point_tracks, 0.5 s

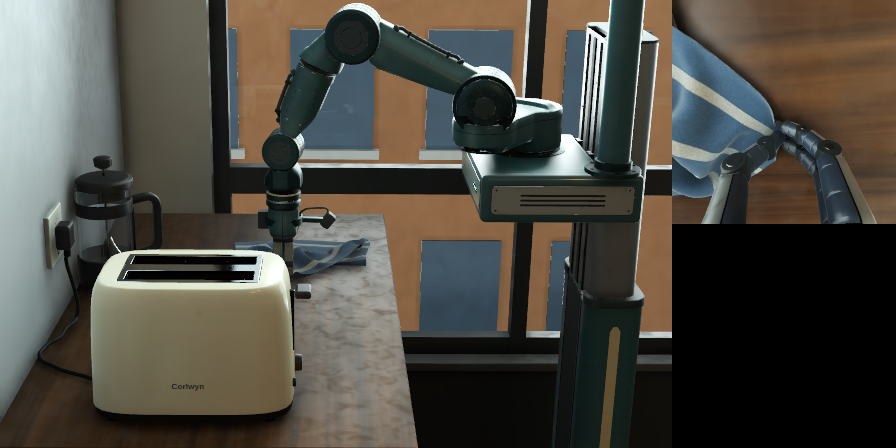R -91 87 1963, -1 95 32, 0 32 -95, 0, tips 0 -6 122, 10 4 124, -10 4 124. Camera 724, 1 -95 -32
0: (282.7, 207.7, 1.924)
1: (283.4, 270.7, 1.972)
2: (282.8, 274.9, 1.953)
3: (0.000, -0.006, 0.122)
4: (0.010, 0.004, 0.124)
5: (-0.010, 0.004, 0.124)

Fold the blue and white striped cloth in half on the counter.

0: (274.5, 169.9, 1.949)
1: (274.3, 233.2, 1.996)
2: (276.1, 236.8, 1.977)
3: (0.000, 0.000, 0.120)
4: (0.010, -0.001, 0.121)
5: (-0.010, -0.001, 0.121)
